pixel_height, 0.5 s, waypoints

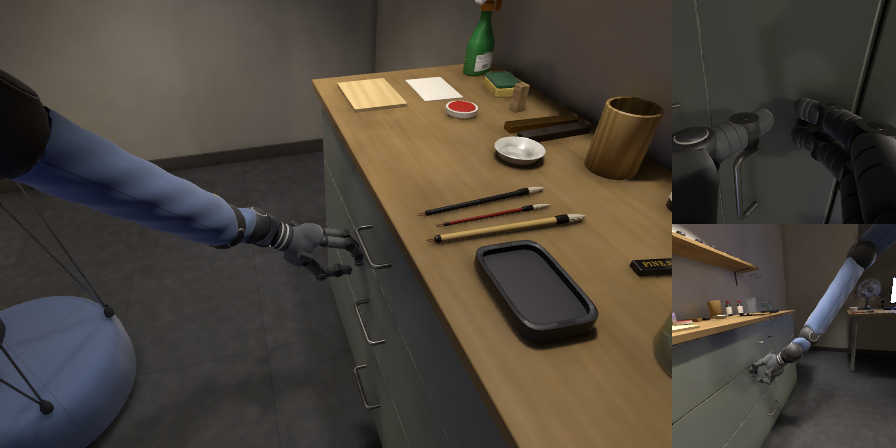R 19 720 777, 79 59 19, 57 -81 14, 18, tips 0 -22 177, 15 18 177, -15 18 177. Camera 890, -1 61 79, 100 2 0

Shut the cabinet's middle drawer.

R321258195500500500543t500480500i500523501m500523501
